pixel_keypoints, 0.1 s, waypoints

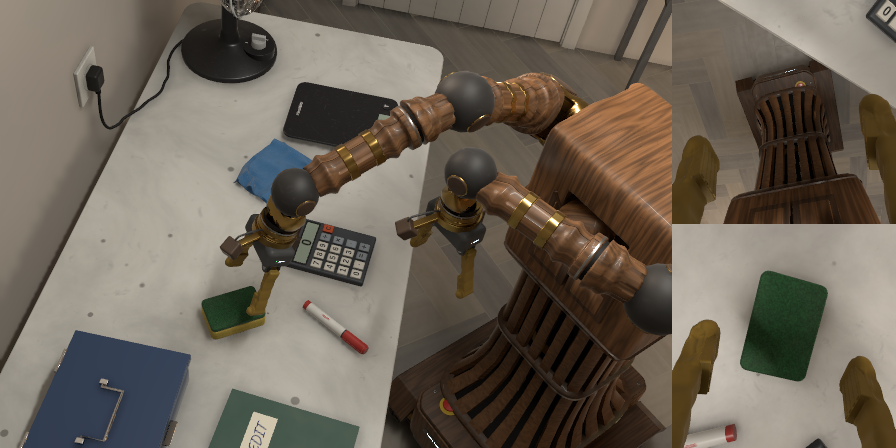R -146 96 1378, -41 68 60, -41 -73 55, 87. L 166 62 1330, -9 63 77, -56 -67 48, 100. Camera 1965, 10 -63 -77

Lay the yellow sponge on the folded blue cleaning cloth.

R430533516414642516394571514 L618485500
